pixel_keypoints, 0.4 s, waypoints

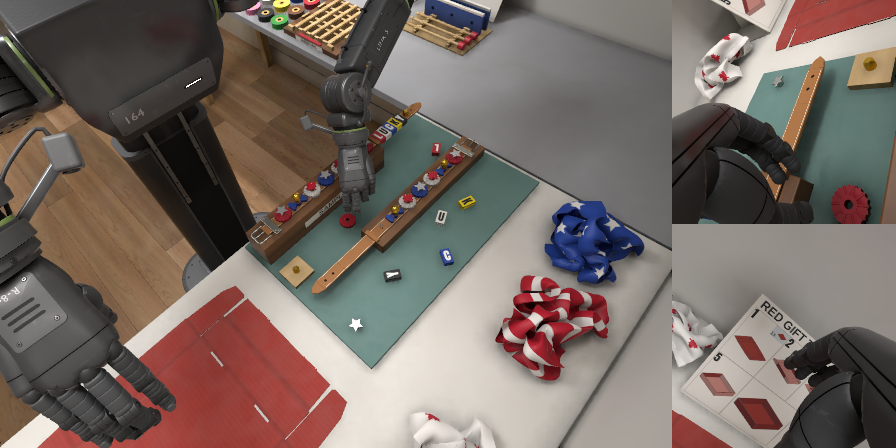R -168 111 333, 9 55 83, 67 59 -46, 81, tips 13 -10 103, 18 89 104, 3 89 105, -11 90 102, -24 88 86. L 30 -47 792, 10 55 83, -9 -83 56, 22, tips 13 -22 105, 20 -56 105, 5 -57 105, -8 -34 55, -18 -33 49. Base. Camera 723, -9 -55 -83

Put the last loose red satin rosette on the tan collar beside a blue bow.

R191617499272638499325772499 L504412528507461525509485525t500500500i500500500m500500501r500500500l500500501 B500500500
